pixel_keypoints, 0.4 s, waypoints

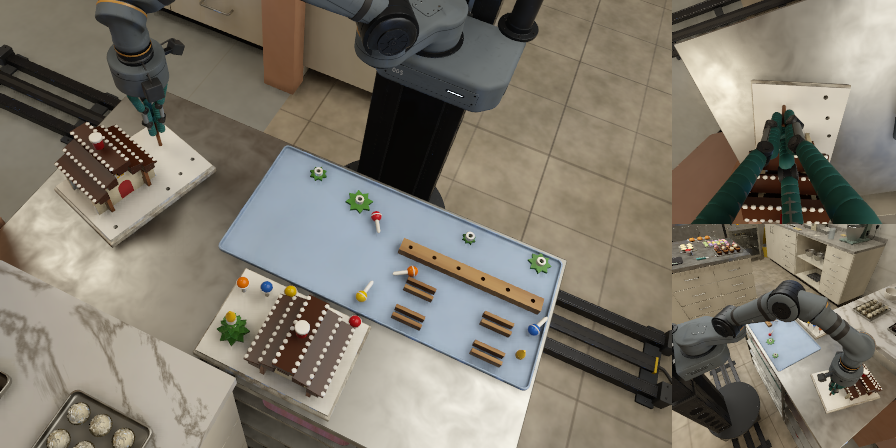R -377 -203 1173, -9 51 85, 99 0 11, 6. Base. Camera 1008, 8 -52 -85

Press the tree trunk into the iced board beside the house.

R309291498314354498324354498 B500500500
